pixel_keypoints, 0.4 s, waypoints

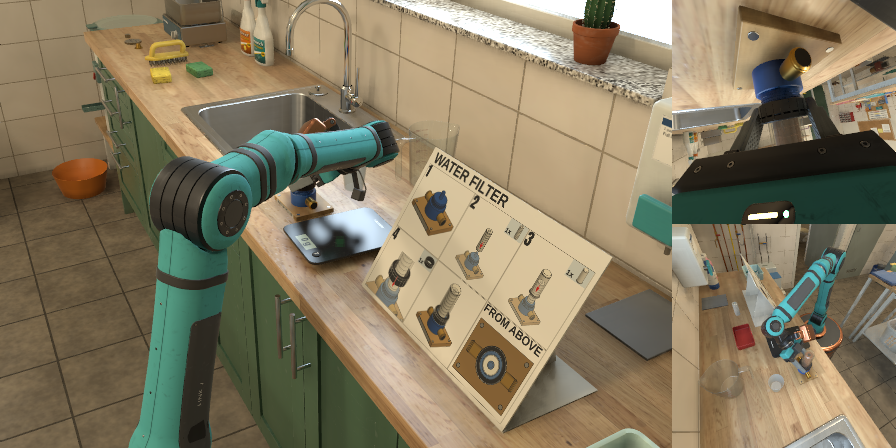R -79 -100 1583, -73 31 61, -47 44 -77, 58. Base. Camera 771, 0 -87 -50

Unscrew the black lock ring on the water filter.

R503407498476422503455447495 B500500500
